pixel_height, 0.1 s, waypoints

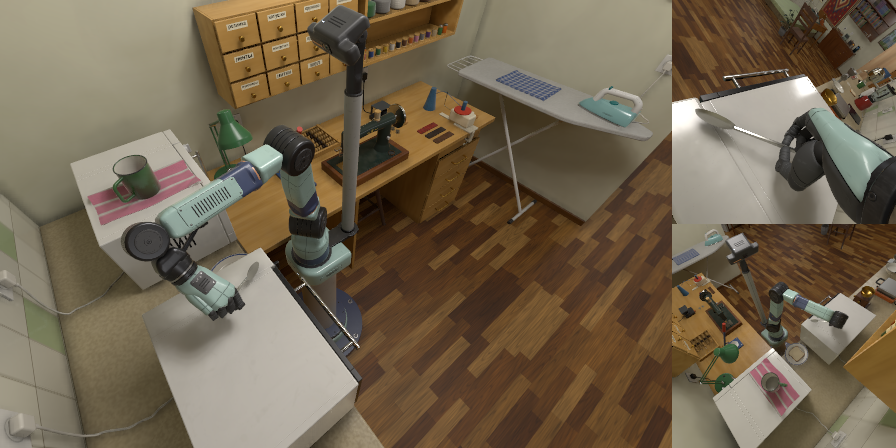R -250 674 318, 0 100 0, 91 0 -42, 0, tips 18 40 104, 19 54 106, 6 45 63, -10 42 56, -22 41 51. Camera 711, 0 77 64, 100 0 0

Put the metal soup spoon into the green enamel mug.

R228305036500500500500t501512494i504484488m500500500r500501499l501499501
